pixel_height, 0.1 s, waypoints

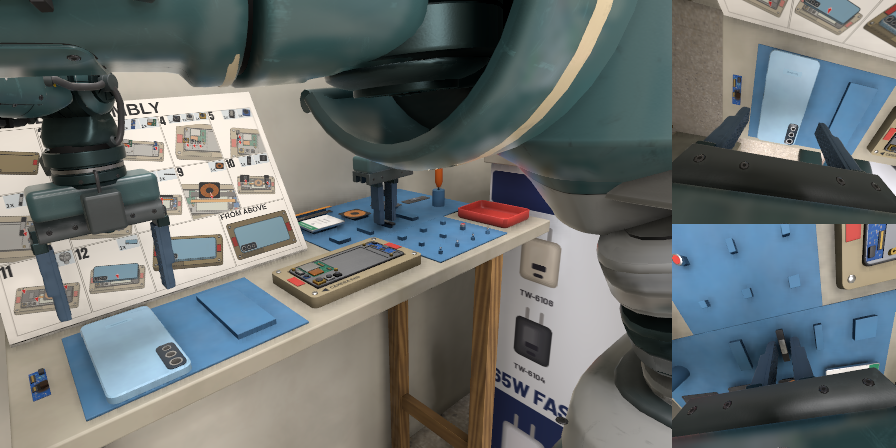R 78 250 790, 0 100 0, -79 0 -61, 19. L -244 197 414, 0 100 0, 80 0 61, 92. Base. Camera 271, -2 31 95, 100 6 0

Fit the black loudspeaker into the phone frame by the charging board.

R384215021499501500489 L118290074500501500500 B499500500
